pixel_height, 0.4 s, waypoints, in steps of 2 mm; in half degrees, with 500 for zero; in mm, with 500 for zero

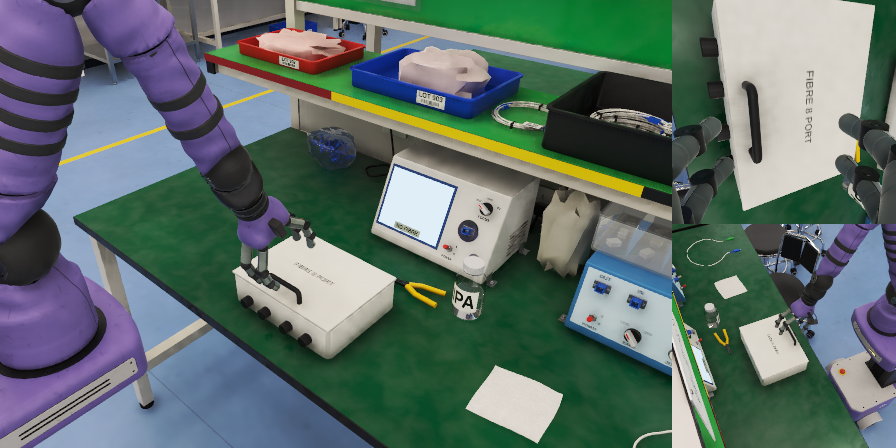R -94 598 812, 28 91 31, 60 -42 68, 90, tips 18 -55 148, 18 50 149, -18 50 149, -18 -50 149. Camera 1504, 0 54 84, 100 0 0

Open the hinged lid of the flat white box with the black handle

R284261448502500499520t500493498i500513498m500513498r500487498
